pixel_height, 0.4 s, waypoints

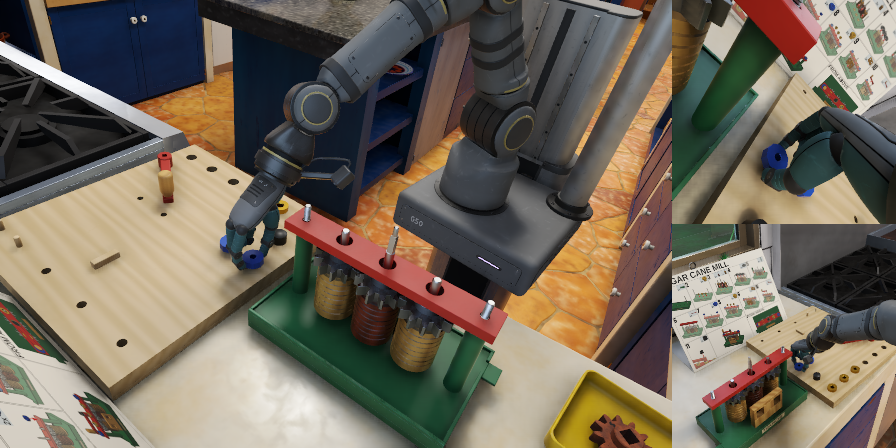R -67 430 469, 0 100 0, -67 0 -74, 14, tips 13 21 104, 13 58 105, 5 37 59. Base. Camera 471, 7 61 79, 99 -11 0

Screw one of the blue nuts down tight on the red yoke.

R252254044500500500486t500504499i500496499m500500496 B500500500
